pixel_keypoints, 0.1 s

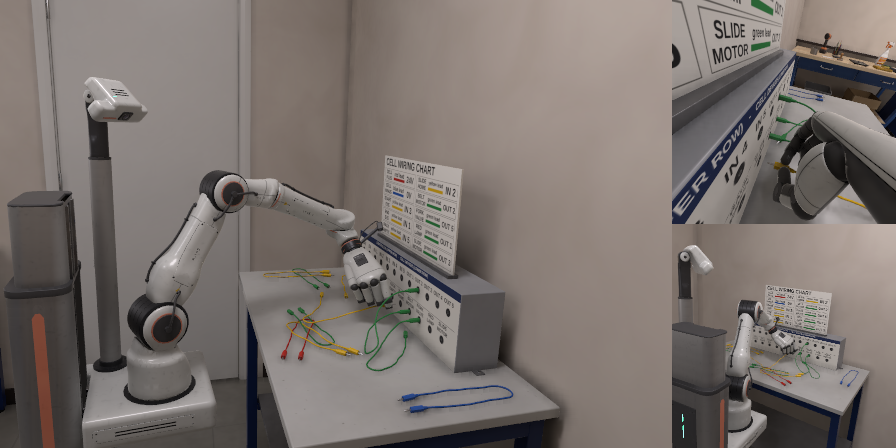R 151 248 1450, 36 90 26, 19 20 -96, 0, tips 23 53 154, 26 78 157, 9 64 88, -15 62 79, -32 60 72. Base. Camera 573, 4 -98 -20

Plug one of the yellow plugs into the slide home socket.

R537568501548619503551624497t502510495i502490494m500500500r500500499l501500500
